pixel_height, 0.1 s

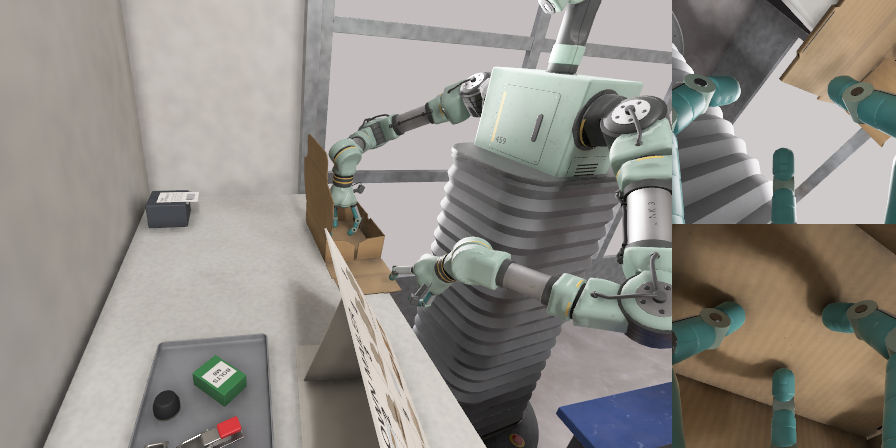R 50 531 1036, 0 100 0, 27 0 -96, 59, tips 0 -38 147, 32 19 146, -32 18 147. L 226 534 777, -32 70 64, -93 -35 -8, 66, tips 0 41 146, 36 -21 147, -35 -21 147. Base. Camera 549, 4 44 90, 100 -8 0

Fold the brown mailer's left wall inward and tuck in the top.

R337230009501499499504t500499501i497501500m496507502 L393277017500500500499t500501500i500500500m500500500
